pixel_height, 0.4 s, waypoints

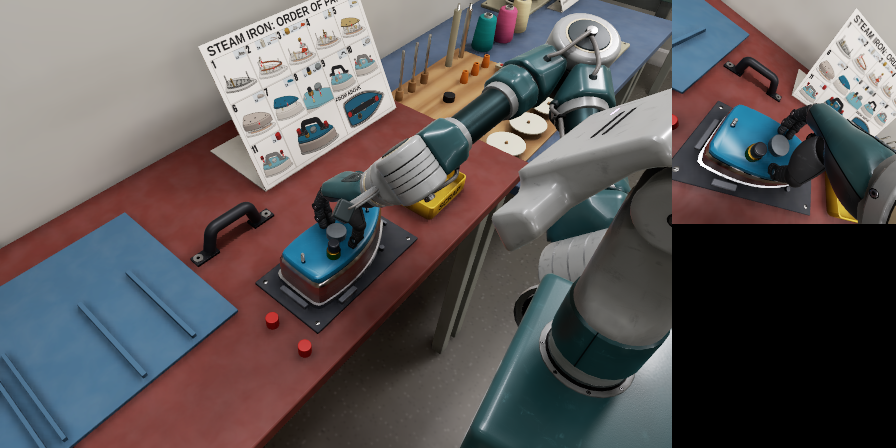R 6 615 571, -6 100 1, -67 -5 74, 47, tips 15 14 124, 24 76 125, 6 76 125, -10 41 61, -22 40 57. Base. Camera 707, 0 72 69, 100 0 0

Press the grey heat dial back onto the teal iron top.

R338229093500500500501t499499501i500501500m500500500r500499504l500500503 B500500500
